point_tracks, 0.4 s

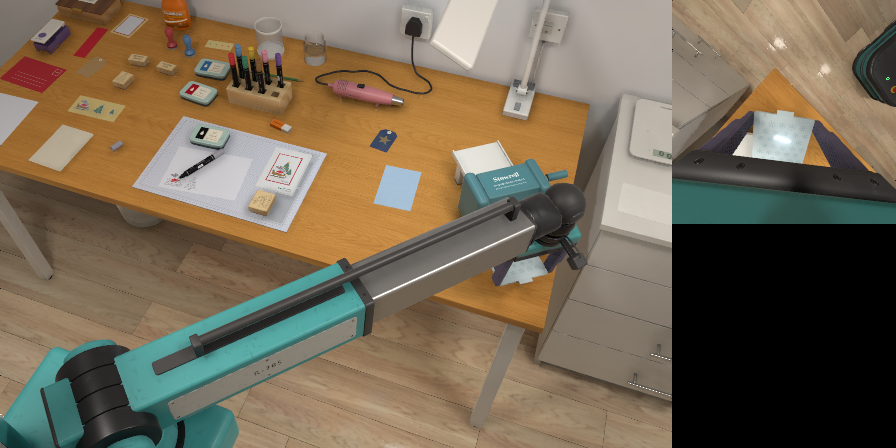R 395 102 1396, -3 51 86, -96 22 -16, 109. Camera 2036, -2 -61 -80
0: (538.8, 243.5, 1.293)
1: (550.1, 264.1, 1.407)
2: (494.0, 278.3, 1.386)

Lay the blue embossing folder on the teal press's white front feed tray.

0: (563.4, 232.3, 1.323)
1: (570.9, 253.5, 1.436)
2: (520.4, 266.5, 1.417)
